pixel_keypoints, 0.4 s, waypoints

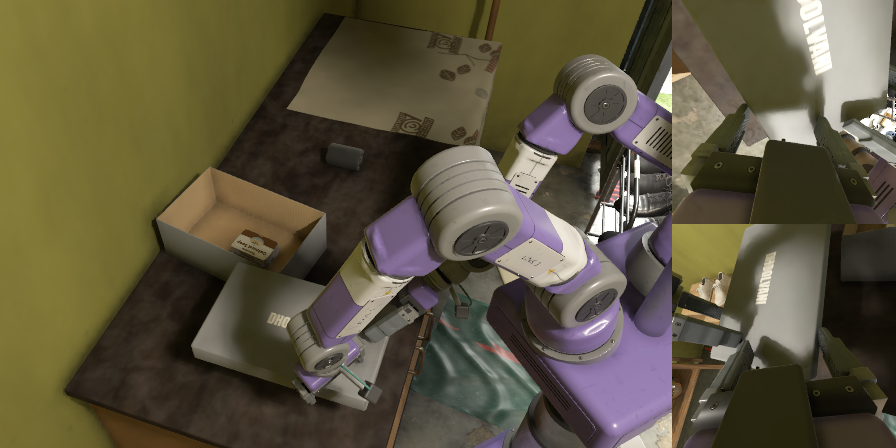R 67 163 1110, -76 57 32, 0 -50 87, 94. L -6 252 1034, 8 44 89, 77 -60 22, 94. Camera 1082, 0 -67 -74

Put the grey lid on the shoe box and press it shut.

R585548478533635474528579477 L484654481518651483465717485
